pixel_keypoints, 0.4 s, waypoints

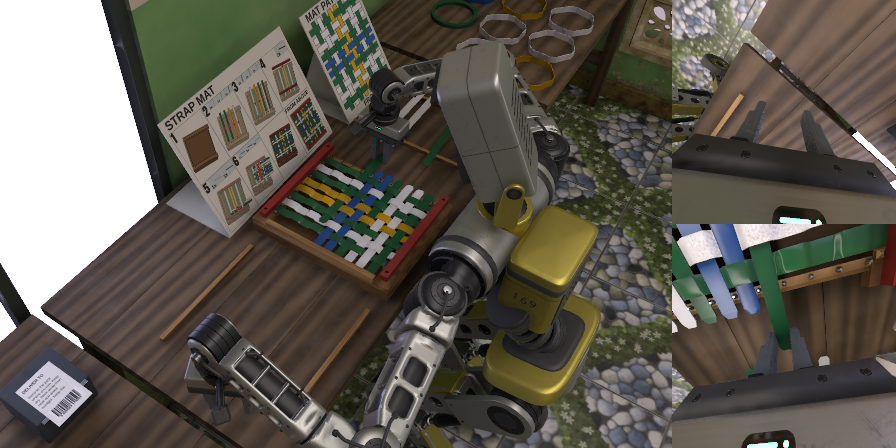R 108 -163 1669, 0 66 75, -83 -42 37, 18. L -180 307 1187, 0 65 76, -99 -8 7, 50. Base. Camera 1206, 0 -65 -76

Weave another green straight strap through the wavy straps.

R544344496547405497536398496 B500500500
